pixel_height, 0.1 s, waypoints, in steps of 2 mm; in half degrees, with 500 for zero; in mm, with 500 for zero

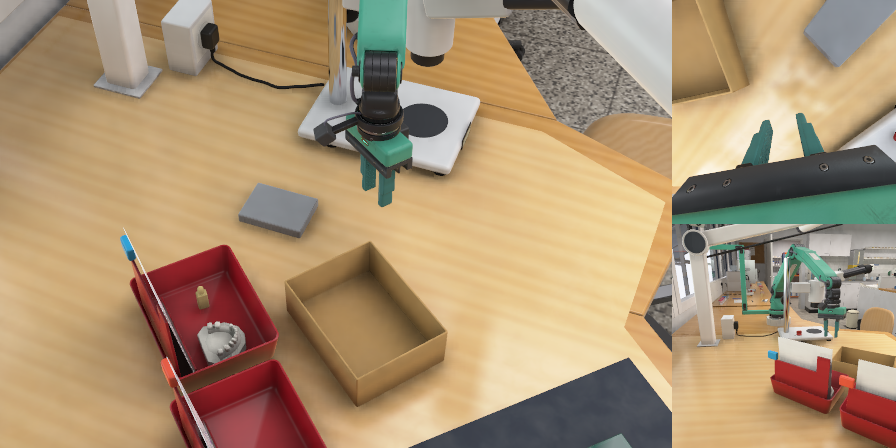R 50 1038 1015, 0 100 -7, -53 5 84, 34. Camera 2024, -1 74 67, 100 1 0

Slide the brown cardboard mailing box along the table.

R363217503495501500500
